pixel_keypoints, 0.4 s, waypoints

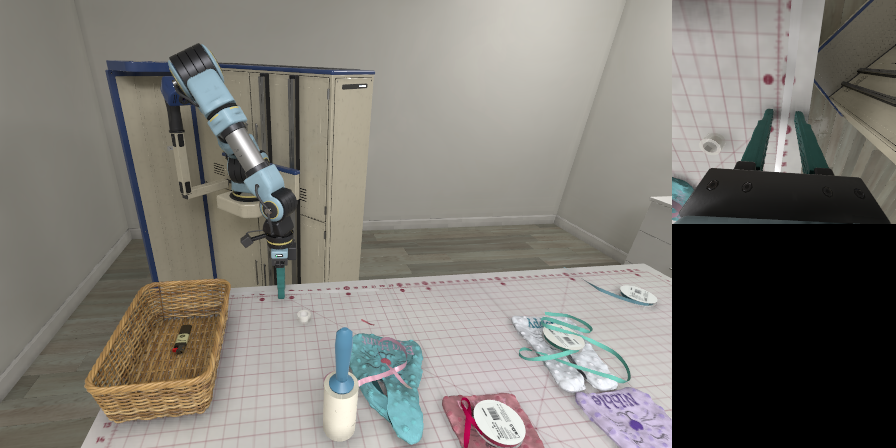R -145 174 932, -4 91 42, -10 -42 90, 31. Camera 1482, 3 -91 -42

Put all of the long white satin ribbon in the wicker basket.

R444538499445603503445590495
